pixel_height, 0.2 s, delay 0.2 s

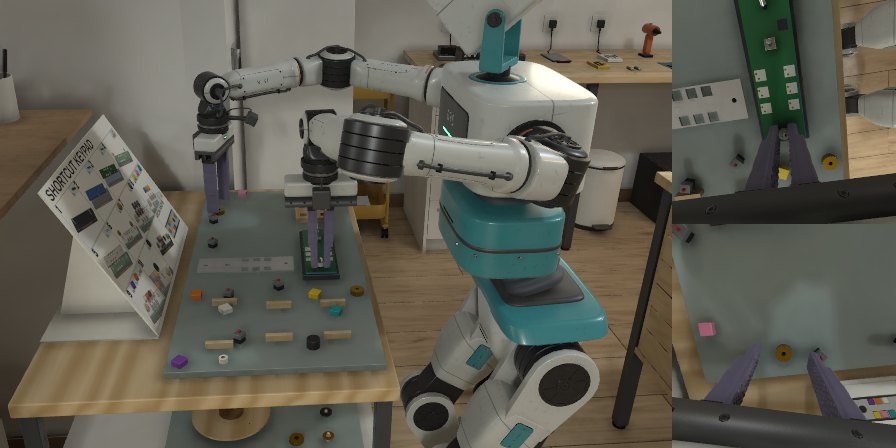R -260 608 1432, 0 100 1, -18 0 -98, 66. L -23 604 1143, 0 100 0, 100 0 7, 12. Base. Camera 653, 0 42 91, 100 -1 0

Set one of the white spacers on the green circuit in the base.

R218200044 L321259048500500500496
